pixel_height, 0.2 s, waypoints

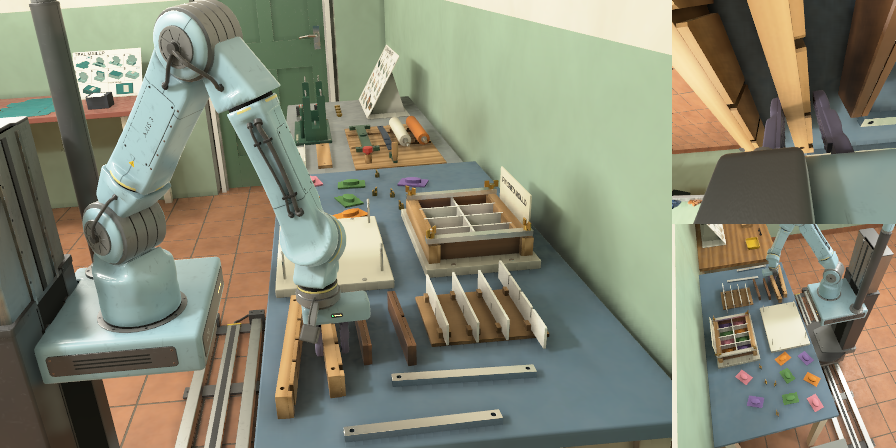R -59 571 842, 0 100 0, 99 0 10, 29. Base. Camera 603, -3 39 92, 100 7 0

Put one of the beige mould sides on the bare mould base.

R322346032500500500472 B500500500
